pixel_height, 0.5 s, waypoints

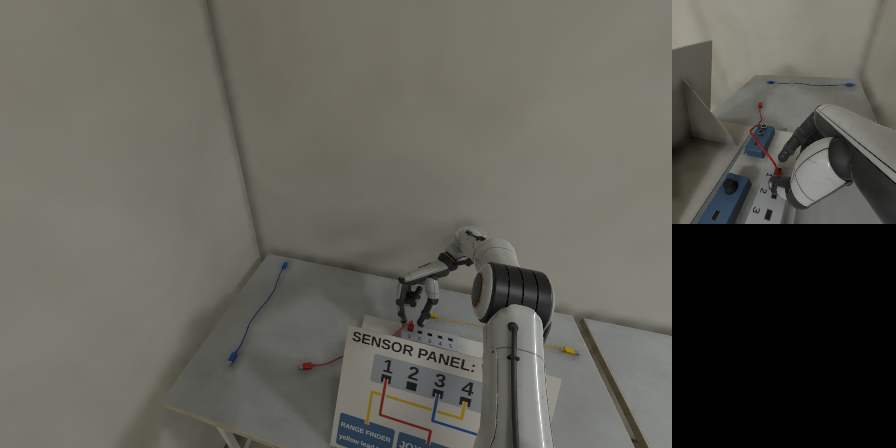R 233 728 525, -15 79 -60, -96 3 28, 13, tips 22 42 176, 22 91 179, 9 62 103, -14 58 91, -30 55 83. Base. Camera 815, 0 58 81, 100 0 0

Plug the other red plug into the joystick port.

R411305136518487512512t500492500i499508499m500500503r500499502l500500501 B500500500
